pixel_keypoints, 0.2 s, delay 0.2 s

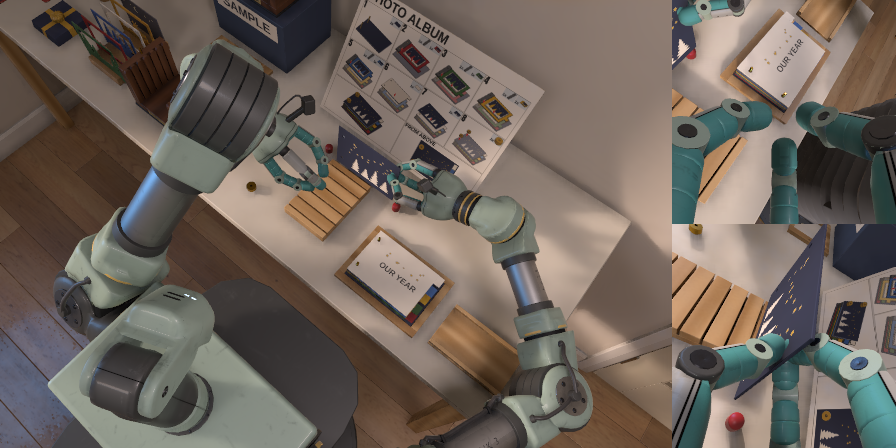R 117 -93 997, -71 -39 58, 65 -68 33, 0, tips 0 -7 146, 4 5 146, -5 4 145. L -35 -78 882, 65 60 47, 28 40 -88, 19, tips 0 18 147, 15 -9 147, -15 -9 147. Base. Camera 1802, 2 -42 -91

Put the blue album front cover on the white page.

R641486470576467464595434479t500529478i467479465m533480466 L430361500482438497476425503t500500500i500500500m500500500 B500500500
